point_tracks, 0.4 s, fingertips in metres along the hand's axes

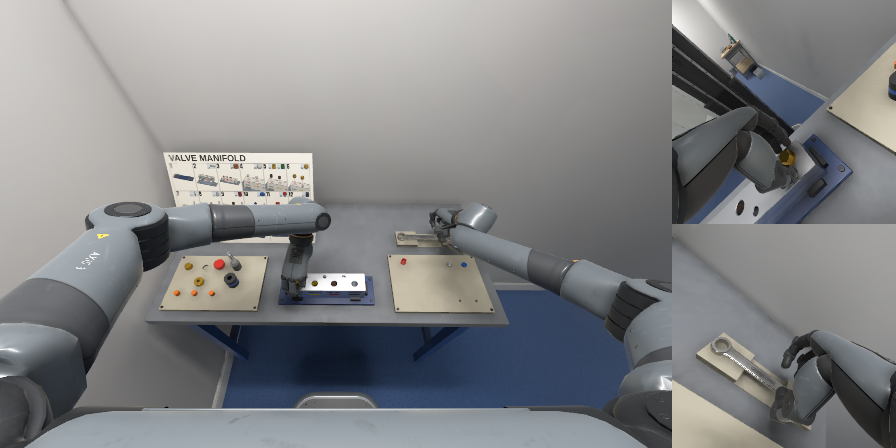R 350 28 859, 0 63 78, 0 -78 63, 16, tips 18 24 107, 26 69 109, 6 44 75, -13 40 66. L -121 165 734, 0 61 79, 18 -78 60, 31, tips 17 -24 123, 26 -71 125, 6 -70 124, -13 -41 64. Base. Head 0 52. Camera 752, 0 -62 -78
0: (448.2, 207.8, 0.766)
1: (437.3, 235.3, 0.848)
2: (434.6, 227.0, 0.871)
3 thumb: (0.018, 0.024, 0.107)
4 index: (0.026, 0.069, 0.109)
5 middle: (0.006, 0.044, 0.075)
6 ring: (-0.013, 0.040, 0.066)
10: (288.3, 258.6, 0.640)
11: (296.5, 271.2, 0.750)
12: (291.8, 286.8, 0.719)
13 thumb: (0.017, -0.024, 0.123)
14 index: (0.026, -0.071, 0.125)
15 middle: (0.006, -0.070, 0.124)
16 ring: (-0.013, -0.041, 0.064)
base: (0.000, 0.000, 0.000)
head: (0.000, 0.900)

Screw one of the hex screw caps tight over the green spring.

0: (448.3, 207.7, 0.765)
1: (437.4, 235.2, 0.847)
2: (434.7, 226.9, 0.870)
5 middle: (0.006, 0.044, 0.074)
10: (287.3, 258.8, 0.640)
11: (288.9, 273.2, 0.746)
12: (298.6, 285.4, 0.722)
13 thumb: (0.017, -0.023, 0.123)
14 index: (0.025, -0.070, 0.125)
16 ring: (-0.013, -0.040, 0.066)
base: (0.000, 0.000, 0.001)
head: (0.002, 0.900)
